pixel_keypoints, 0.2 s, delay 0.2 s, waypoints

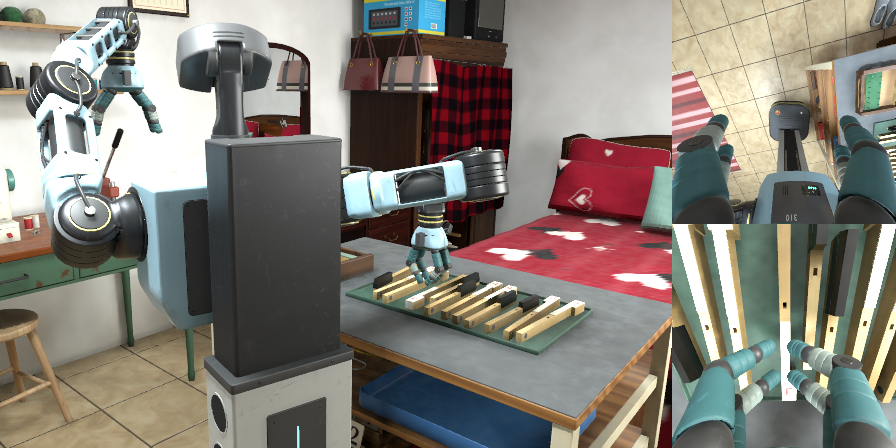R 228 134 1457, 0 97 22, 74 15 -65, 11, tips 19 -16 130, 19 11 129, -19 11 129, -19 -11 129. L -464 -211 1300, 0 97 23, 83 -12 54, 112, tips 19 66 131, 19 -66 131, -19 -66 131, -19 66 131. Base. Camera 520, 0 -97 -23

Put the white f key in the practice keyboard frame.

R593512500584579502598584498t500498501i500507502m500507502r500493502 L286272499320354500259357500 B500500501
